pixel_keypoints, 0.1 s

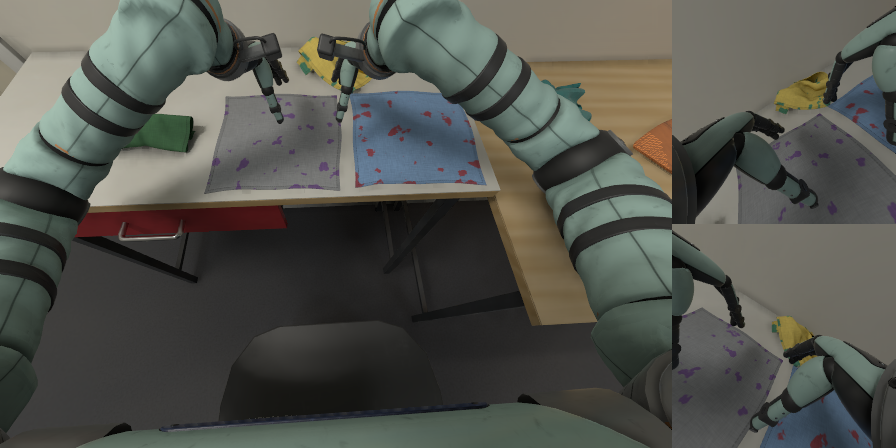R 5 -228 438, -33 39 86, -4 -91 40, 81, tips 13 -9 104, 18 87 105, 3 88 106. L -97 -224 434, 30 38 88, 4 91 -41, 81, tips 12 9 103, 18 -88 105, 3 -89 106. Base. Head -3 52. Camera 1243, 1 -41 -91

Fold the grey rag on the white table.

R525204509501344512499284509t500504501i500497501m500497500 L393204510434345511439286510t500496501i500504501m500504500 B500500500
